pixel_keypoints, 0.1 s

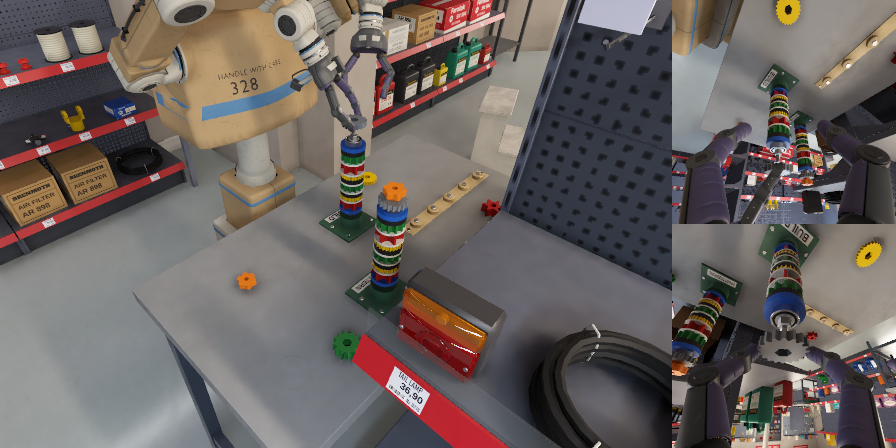R 39 -239 965, 52 73 44, 25 -63 74, 51, tips 0 -35 146, 0 33 147. L 76 -335 1089, -6 98 21, 99 7 -7, 74, tips 0 46 146, 0 -45 147. Base. Camera 754, 1 -76 -65

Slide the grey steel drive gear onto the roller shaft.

R488272502514350507520333496t500509499i500486497 L532228500547304500510301500t500500500i500500500
